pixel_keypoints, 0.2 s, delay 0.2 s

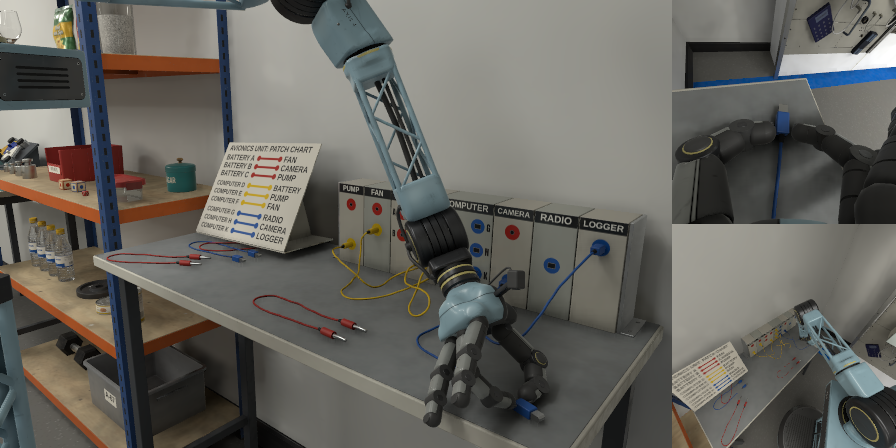R 244 238 702, 30 79 -54, -85 -4 -52, 17, tips 0 -21 158, 30 124 157, 0 19 160, -30 124 157. Base. Camera 412, -1 -97 -24

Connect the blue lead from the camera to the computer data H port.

R641647501685765494676768507t500504498i500498502m500491496r500498502 B500500500
